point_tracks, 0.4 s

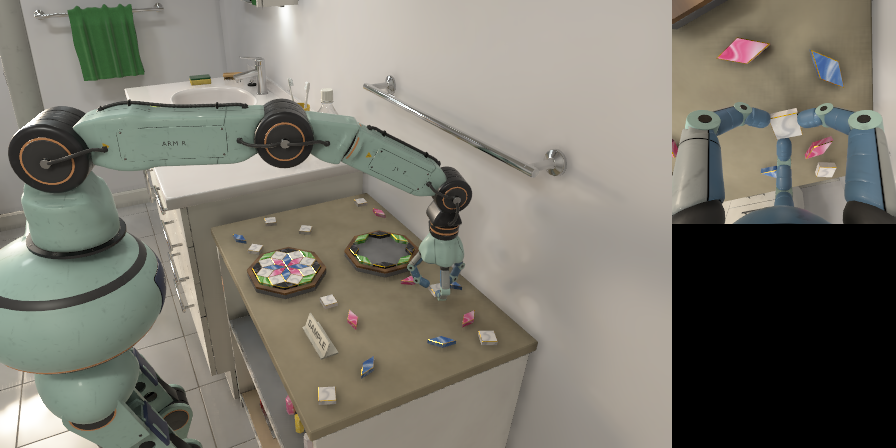R 226 147 1125, 1 86 51, 89 23 -40, 33, tips 0 -25 132, 21 12 132, -20 12 132. Base. Camera 732, -1 -86 -51
0: (441.2, 243.9, 1.064)
1: (424.5, 285.4, 1.136)
2: (447.2, 292.1, 1.115)
3: (0.000, -0.025, 0.132)
4: (0.021, 0.012, 0.132)
5: (-0.020, 0.012, 0.132)
base: (0.000, 0.000, 0.000)

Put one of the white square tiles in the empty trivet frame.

0: (417.9, 213.8, 1.139)
1: (406.4, 255.6, 1.207)
2: (421.6, 259.2, 1.194)
3: (0.000, -0.021, 0.130)
4: (0.015, 0.008, 0.129)
5: (-0.015, 0.009, 0.130)
